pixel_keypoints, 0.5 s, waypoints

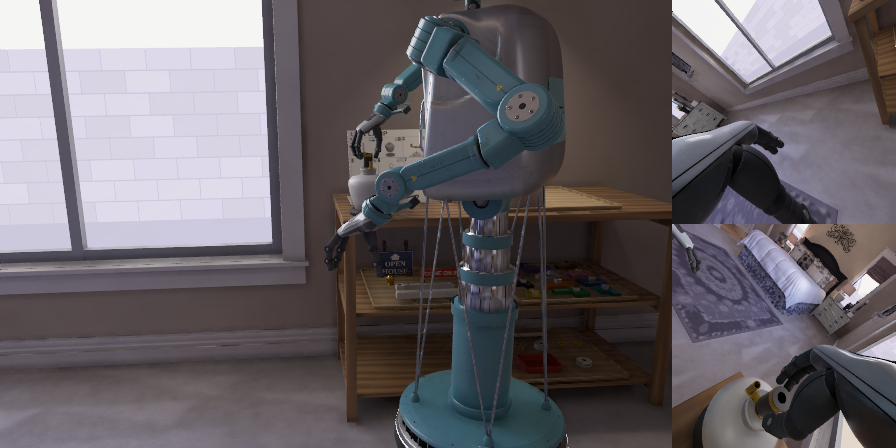R 105 -229 1728, 2 97 22, -94 9 -34, 41, tips 15 19 124, 24 75 125, 7 75 125. L 44 97 1160, 2 98 22, 84 10 -53, 96, tips 15 12 123, 21 -106 124, 4 -106 125. Base. Camera 1097, -2 -98 -22

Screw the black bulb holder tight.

R530341499537394509524397490t499500500i500500500m500500500 L518485500
